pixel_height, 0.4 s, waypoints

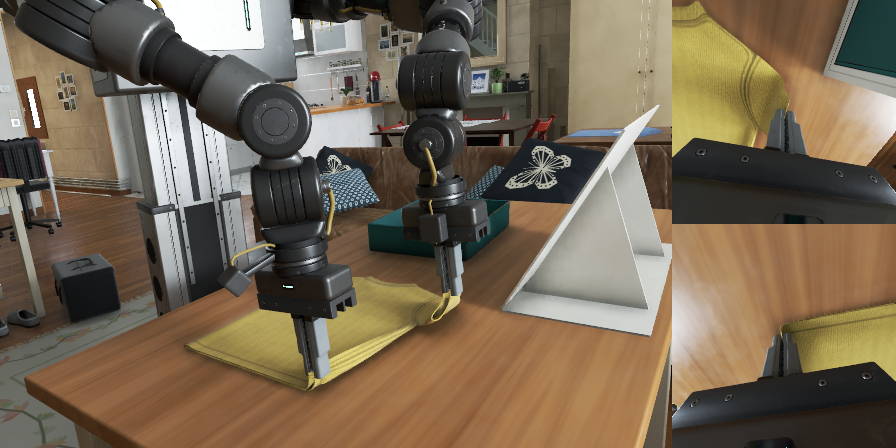R -49 310 558, 6 100 -5, -80 8 59, 2. L 143 284 707, 7 100 -5, 80 -8 -60, 2. Base. Camera 338, -2 24 97, 100 8 0

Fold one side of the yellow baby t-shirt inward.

R306352041494500492498 L426261085500500499498 B500500500
